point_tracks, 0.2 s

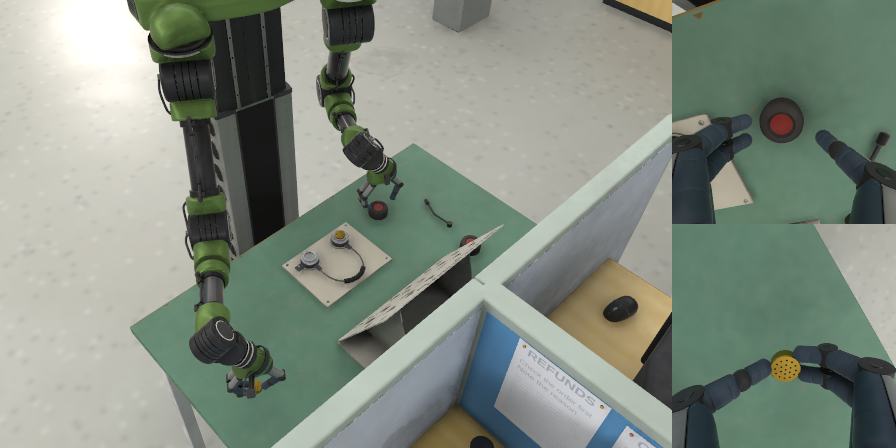R -185 386 1527, 0 68 73, -99 11 -10, 22, tips 0 -20 129, 12 17 131, -12 20 131. L 131 -72 1963, 0 67 74, 93 -28 26, 68, tips 0 43 143, 12 -42 144, -12 -42 144. Base. Camera 2307, 0 -67 -74
0: (250.9, 361.2, 1.439)
1: (264.8, 386.9, 1.529)
2: (246.9, 389.4, 1.525)
3: (0.000, -0.020, 0.129)
4: (0.012, 0.017, 0.131)
5: (-0.012, 0.020, 0.131)
10: (380.9, 169.9, 1.874)
11: (392.0, 195.3, 1.974)
12: (365.4, 203.1, 1.952)
13: (0.000, 0.043, 0.143)
14: (0.012, -0.042, 0.144)
15: (-0.012, -0.042, 0.144)
base: (0.000, 0.000, 0.000)

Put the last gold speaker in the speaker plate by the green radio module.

0: (261.2, 334.6, 1.477)
1: (270.9, 361.6, 1.567)
2: (259.6, 362.6, 1.565)
3: (0.000, -0.014, 0.126)
4: (0.012, 0.014, 0.129)
5: (-0.012, 0.014, 0.128)
10: (381.0, 169.9, 1.874)
11: (392.1, 195.3, 1.974)
12: (365.3, 203.2, 1.951)
14: (0.012, -0.043, 0.145)
15: (-0.012, -0.043, 0.145)
